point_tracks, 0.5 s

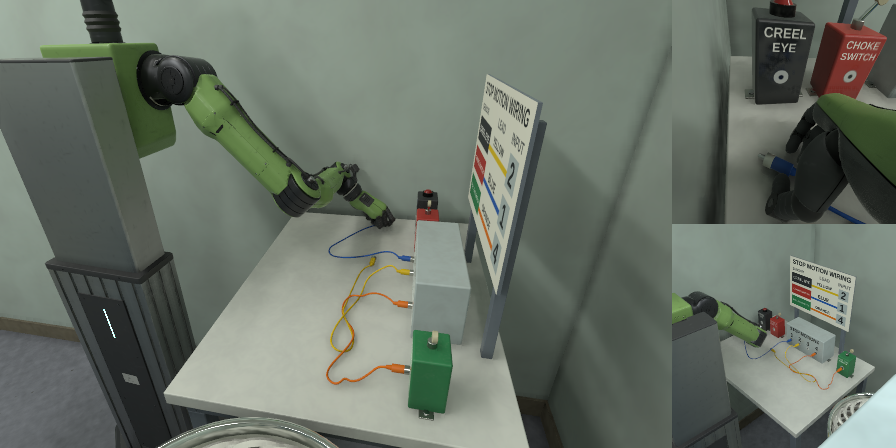R 147 0 1200, 30 66 69, 76 28 -59, 15, tips 17 26 106, 17 68 108, 6 43 74, -10 41 66. Base. Camera 1406, -2 -89 -45
0: (371.6, 197.0, 1.117)
1: (375.6, 221.4, 1.211)
2: (384.4, 224.4, 1.190)
3: (0.017, 0.026, 0.106)
4: (0.017, 0.068, 0.108)
5: (0.006, 0.043, 0.074)
6: (-0.010, 0.041, 0.066)
base: (0.000, 0.000, 0.000)

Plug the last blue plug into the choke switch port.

0: (371.3, 200.0, 1.122)
1: (375.3, 224.1, 1.215)
2: (384.2, 227.1, 1.194)
3: (0.017, 0.025, 0.107)
4: (0.017, 0.068, 0.107)
5: (0.007, 0.043, 0.074)
